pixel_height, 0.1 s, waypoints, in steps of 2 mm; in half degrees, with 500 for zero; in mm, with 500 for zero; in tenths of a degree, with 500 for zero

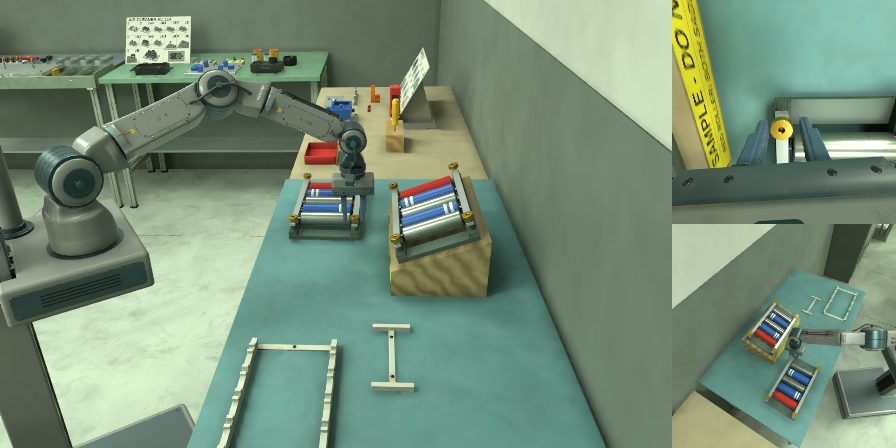R 28 721 1443, 0 100 0, -100 0 1, 36. Base. Camera 1637, -1 46 89, 100 3 0

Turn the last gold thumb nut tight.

R353215458500439500500 B500500500
